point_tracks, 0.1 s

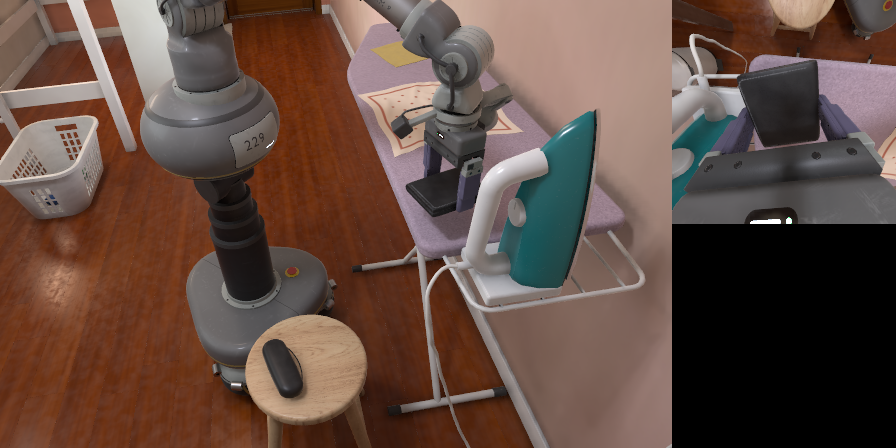R 189 -62 816, 6 76 65, -41 -58 71, 87. Camera 1449, -5 -76 -65
0: (454.4, 122.9, 0.738)
1: (466.1, 203.8, 0.778)
2: (429.7, 170.5, 0.854)

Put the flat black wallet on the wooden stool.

0: (454.3, 121.9, 0.737)
1: (463.8, 201.5, 0.781)
2: (430.7, 171.0, 0.849)
